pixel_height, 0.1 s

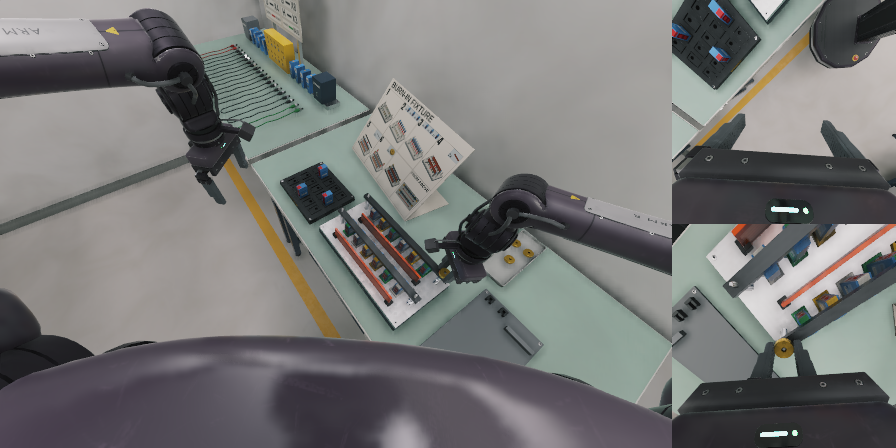R 284 586 229, -1 100 0, -6 0 100, 27. L -252 427 401, 1 100 0, -23 0 -97, 110. Base. Camera 700, 0 84 54, 100 0 0

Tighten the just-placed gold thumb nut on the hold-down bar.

R445272113500542500497 L231179273 B500500500
